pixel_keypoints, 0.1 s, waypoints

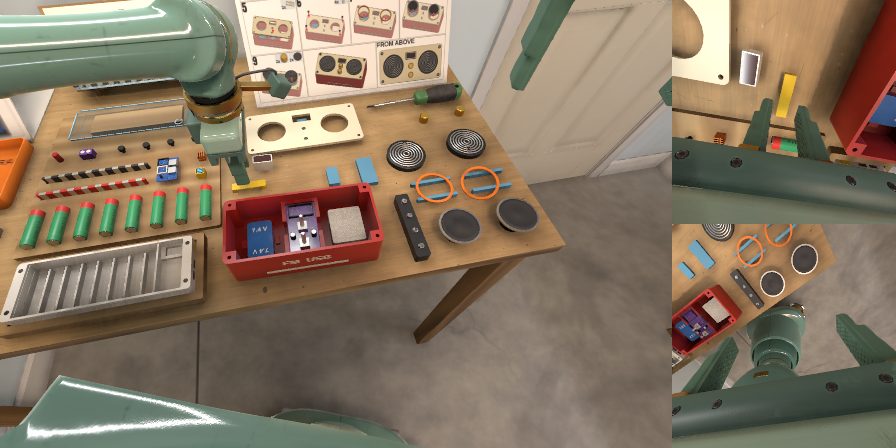R 214 -118 259, 0 53 85, 99 15 -9, 110. L -154 -89 524, -1 52 85, 17 84 -51, 26. Base. Camera 447, 0 -53 -85

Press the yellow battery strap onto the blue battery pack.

R895072501 L386338522409441518408409518
